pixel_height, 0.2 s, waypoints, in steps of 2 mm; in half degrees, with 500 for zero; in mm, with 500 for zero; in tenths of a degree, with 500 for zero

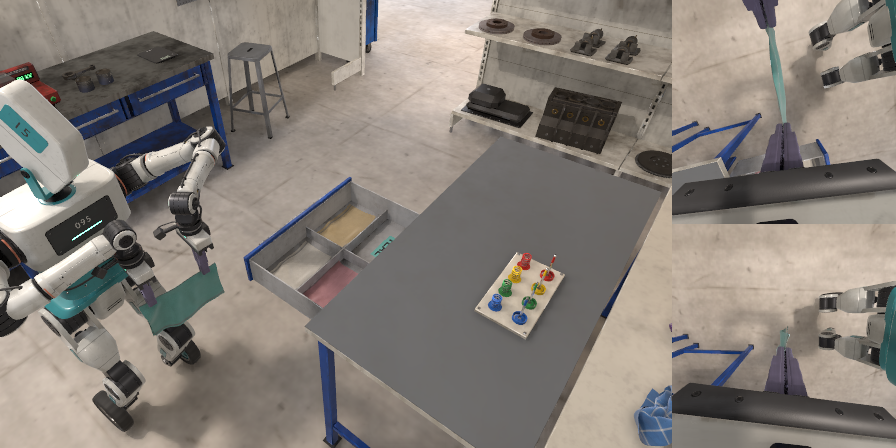R -551 1038 826, 0 100 0, -69 0 72, 2. L -424 1039 946, 0 100 0, -69 0 73, 2. Base. Camera 2052, -2 67 74, 100 2 0

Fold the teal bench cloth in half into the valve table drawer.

R150299507500500500499 L203268506500500500499 B501500517
